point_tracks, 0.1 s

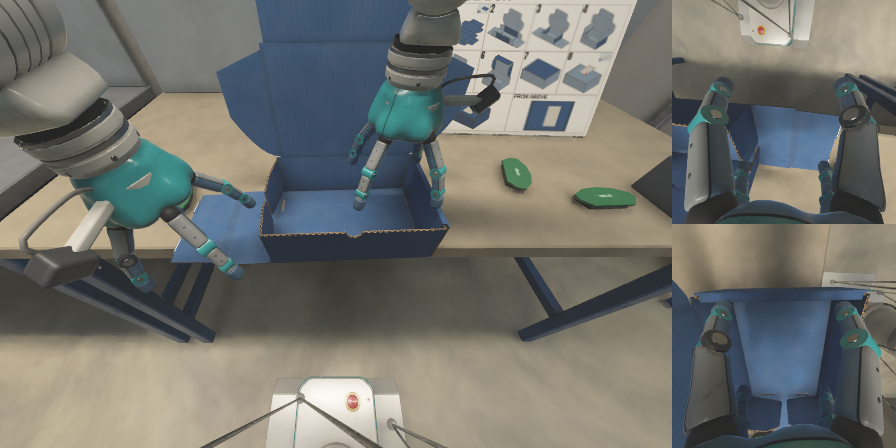R 82 -69 331, 0 64 76, -69 56 -47, 126, tips 0 -73 123, 72 0 123, 0 73 123, -73 0 123. L -167 18 279, 12 57 81, -64 67 -38, 126, tips 0 73 123, 73 0 123, 0 -72 123, -72 0 123. Base. Head 0 50. Camera 1108, 0 -64 -77
0: (410.8, 86.2, 0.240)
1: (415.8, 155.8, 0.365)
2: (358.5, 201.6, 0.297)
3: (0.000, -0.073, 0.123)
4: (0.072, 0.000, 0.123)
5: (0.000, 0.073, 0.123)
6: (-0.073, 0.000, 0.123)
10: (111.1, 159.7, 0.181)
11: (144.2, 282.3, 0.251)
12: (247.2, 200.2, 0.306)
13: (0.000, 0.073, 0.123)
14: (0.073, 0.000, 0.123)
15: (0.000, -0.072, 0.123)
16: (-0.072, 0.000, 0.123)
base: (0.000, 0.000, 0.000)
head: (0.000, 0.874)

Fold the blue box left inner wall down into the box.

0: (398.6, 96.2, 0.247)
1: (407.6, 161.0, 0.373)
2: (349.9, 206.9, 0.305)
4: (0.073, 0.000, 0.124)
6: (-0.073, 0.000, 0.124)
10: (76.8, 189.3, 0.183)
11: (132.2, 300.2, 0.258)
12: (228.9, 210.7, 0.307)
13: (0.000, 0.072, 0.123)
14: (0.072, 0.000, 0.122)
15: (0.000, -0.073, 0.123)
